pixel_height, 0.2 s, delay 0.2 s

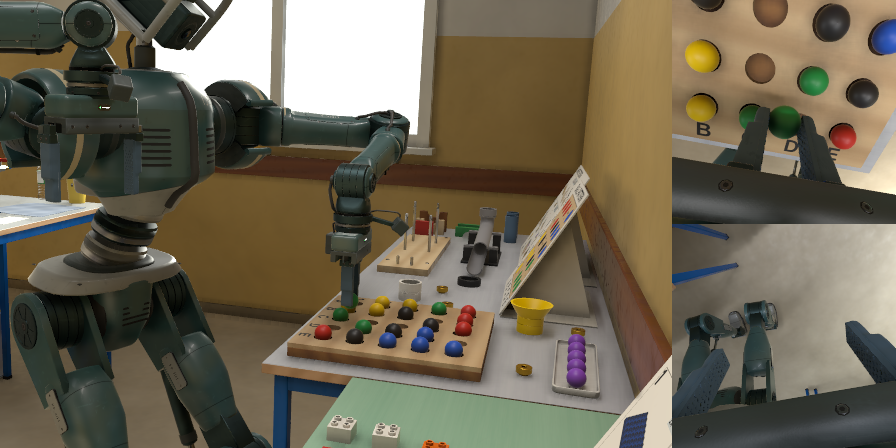R -313 130 952, 0 100 0, -59 0 -81, 110. L 38 351 1268, 0 100 0, -27 0 -96, 27. Base. Camera 431, 1 17 99, 100 -4 0

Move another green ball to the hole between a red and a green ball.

R094187302500500500500 L331316046500500500473
